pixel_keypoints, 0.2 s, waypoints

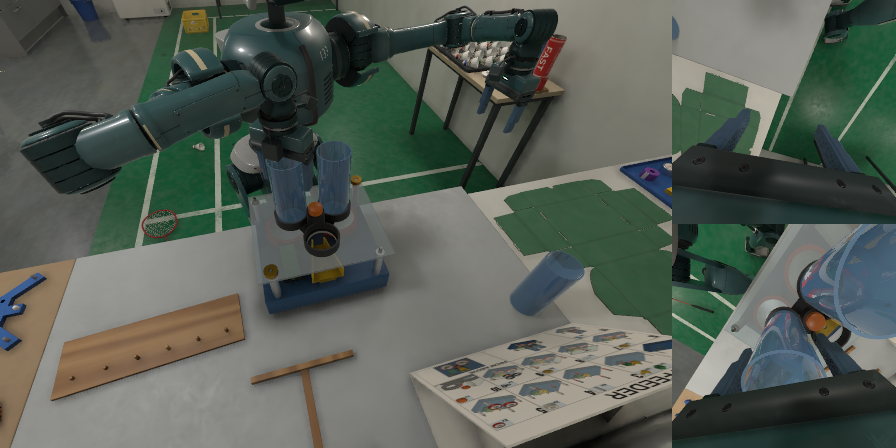R -102 -97 636, -1 65 76, 92 30 -24, 86. L 416 -278 791, -1 65 76, -38 -70 60, 90. Base. Camera 693, 1 -65 -76

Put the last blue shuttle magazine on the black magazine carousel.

R434340432421414441466432443 L678271500643327500672357500 B500500500
